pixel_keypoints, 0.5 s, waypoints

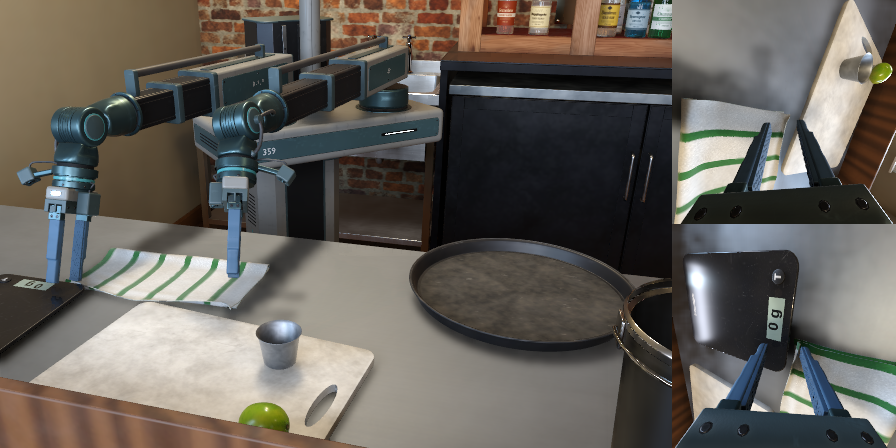R -435 81 1017, -10 100 0, 23 3 97, 46. L -160 69 987, 0 98 -20, 12 -20 -97, 36. Camera 1407, 0 -93 -38

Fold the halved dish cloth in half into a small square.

R239447516211550498236559493 L393450506403556508395565507
